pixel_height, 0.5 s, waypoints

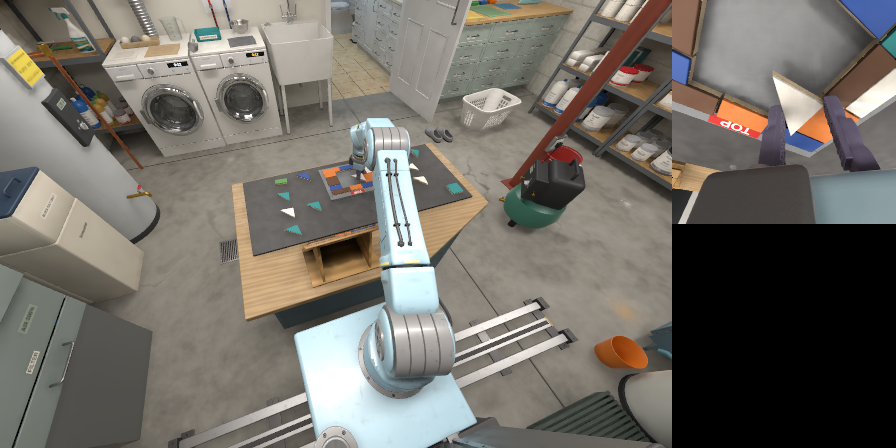R 97 698 779, 0 100 0, 45 0 89, 34. Base. Camera 744, 0 80 60, 100 0 0

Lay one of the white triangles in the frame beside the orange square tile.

R358176041500500500494 B500500500
